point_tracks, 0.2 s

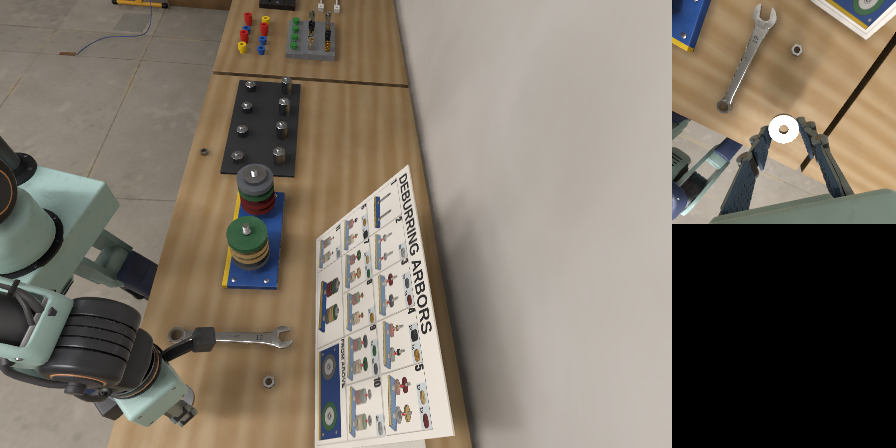R -246 266 587, -8 56 82, 71 61 -35, 47. Base. Camera 758, 9 -55 -83
0: (148.3, 380.2, 0.488)
1: (161.4, 381.3, 0.598)
2: (186.2, 414.9, 0.575)
base: (0.000, 0.000, 0.000)

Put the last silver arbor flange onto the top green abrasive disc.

0: (162.5, 340.5, 0.486)
1: (176.4, 349.6, 0.596)
2: (193.9, 379.6, 0.575)
